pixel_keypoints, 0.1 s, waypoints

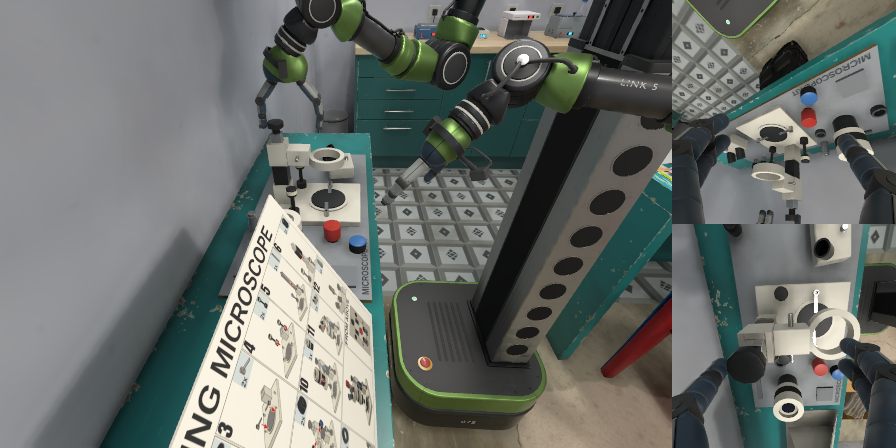R -101 -231 719, 2 79 62, 100 -1 -1, 110, tips 0 -64 146, 12 63 147, -12 63 147. L 138 -76 605, -35 48 81, -68 46 -57, 109, tips 0 64 146, 12 -63 147, -12 -62 147. Base. Camera 1279, -2 -79 -62

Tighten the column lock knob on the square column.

R445260500428347500476346501t500511500i500488500m500488500 L610373500552459503588421497t500499500i500500500m500500500 B500500500
